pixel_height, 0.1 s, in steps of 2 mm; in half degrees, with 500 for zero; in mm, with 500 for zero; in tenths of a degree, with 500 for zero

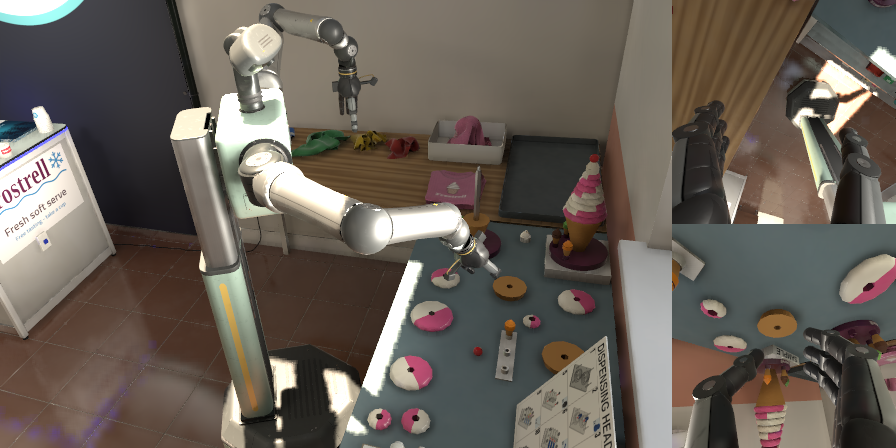R 313 986 1206, 44 82 36, -62 -1 79, 46, tips 0 -33 145, 23 31 147, 0 31 147, -23 31 147. L -20 744 1750, -1 100 0, 11 0 -99, 126, tips 0 76 145, 23 -74 147, 0 -74 147, -23 -74 147. Base. Camera 1902, -5 55 83, 100 10 0

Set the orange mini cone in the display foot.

R483267459500500500501t500500500i500500500m500501500r500500500 L349117579500500500500 B526460454
